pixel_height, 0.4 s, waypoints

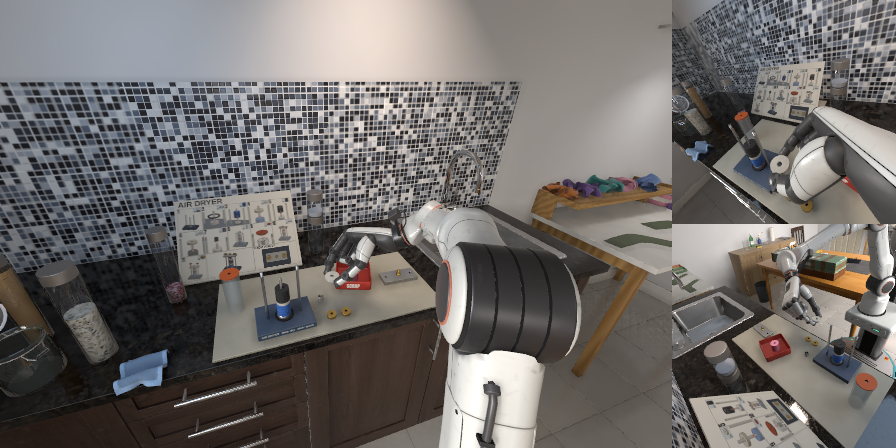R -5 464 602, -62 70 -37, -51 0 86, 18, tips 22 38 176, 21 92 178, 9 63 89, -14 61 80, -31 59 72. Camera 618, 0 46 89, 100 0 0

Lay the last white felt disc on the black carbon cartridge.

R326255212500496500485t501509498i501491498r500501499l501500500
